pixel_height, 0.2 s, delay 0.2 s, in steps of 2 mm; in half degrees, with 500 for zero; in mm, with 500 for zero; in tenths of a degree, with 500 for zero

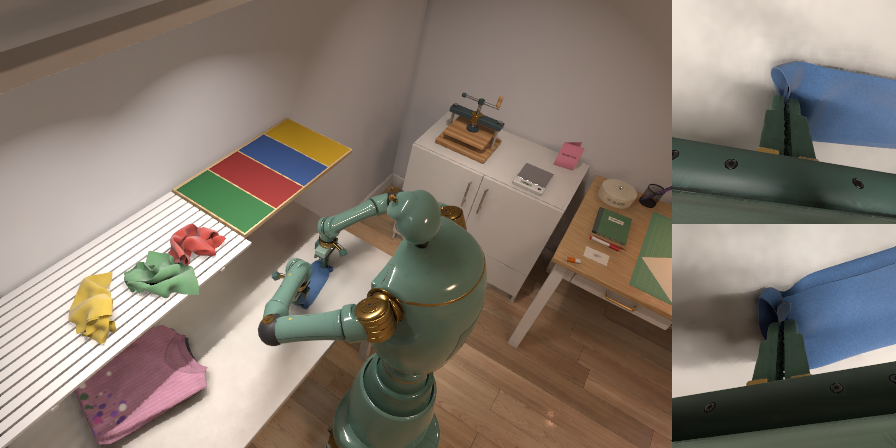R 67 1496 1268, -3 100 -6, -47 -7 -88, 4. L -35 1492 1076, -3 99 10, 47 -8 88, 3. Base. Camera 2302, 5 70 71, 100 -8 0

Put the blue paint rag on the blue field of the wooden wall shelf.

R323263405500500500497 L295299407500500500501 B500500500
